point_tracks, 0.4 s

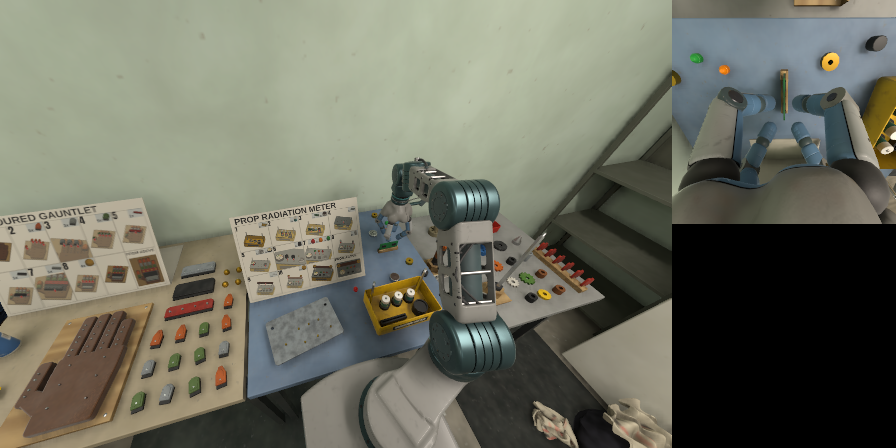R 217 36 878, 0 73 68, -51 59 -63, 38, tips 0 -29 157, 28 0 157, 0 28 157, -28 0 157. Base. Camera 724, 0 -74 -68
0: (396.2, 208.5, 0.796)
1: (392.9, 227.8, 0.896)
2: (387.8, 236.9, 0.860)
3: (0.000, -0.029, 0.157)
4: (0.028, 0.000, 0.157)
5: (0.000, 0.028, 0.157)
6: (-0.028, 0.000, 0.157)
base: (0.000, 0.000, 0.000)

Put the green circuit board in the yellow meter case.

0: (394.5, 216.6, 0.820)
1: (391.0, 235.7, 0.915)
2: (387.1, 242.5, 0.888)
3: (0.000, -0.025, 0.157)
4: (0.023, 0.000, 0.156)
5: (0.000, 0.022, 0.156)
6: (-0.021, 0.000, 0.156)
